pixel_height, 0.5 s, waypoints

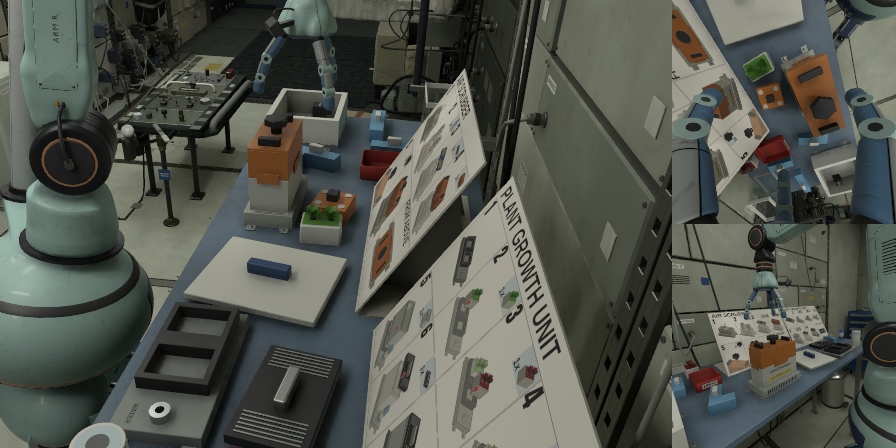R -39 319 994, 0 100 0, -48 0 88, 142, tips 0 -81 147, 70 41 147, -70 41 147. Base. Camera 573, 2 51 86, 100 -3 0

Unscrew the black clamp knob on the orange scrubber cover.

R299087250500598500462t500518500i479488500m521488500 B500500500
